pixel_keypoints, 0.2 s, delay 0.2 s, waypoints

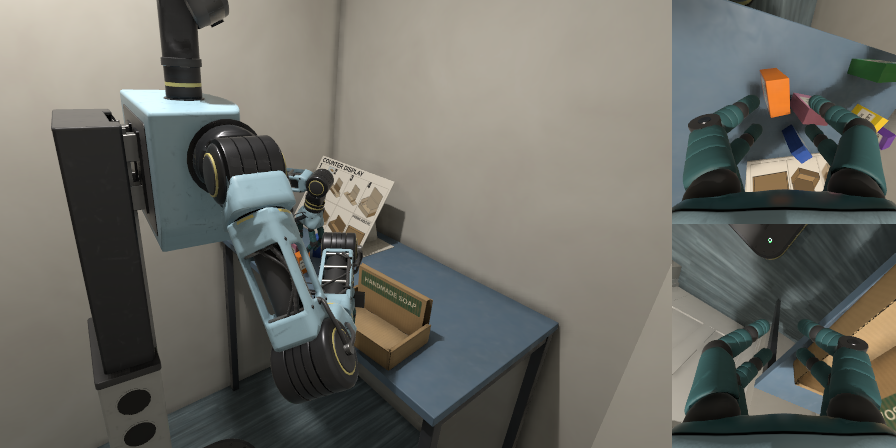R 9 254 881, 1 93 37, 21 -37 91, 28, tips 19 -22 131, 19 22 131, -19 22 131, -19 -22 131. L -101 58 1258, -25 79 56, -71 -54 45, 50, tips 19 33 131, 19 -33 131, -19 -33 131, -19 33 131. Base. Camera 1457, 6 -92 -39

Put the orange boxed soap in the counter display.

R503600500501679503505661497t500500501i500500500m500500501r500500500 L475483505456518501474539502t500500500i500500500m500500500r500500500 B500501500
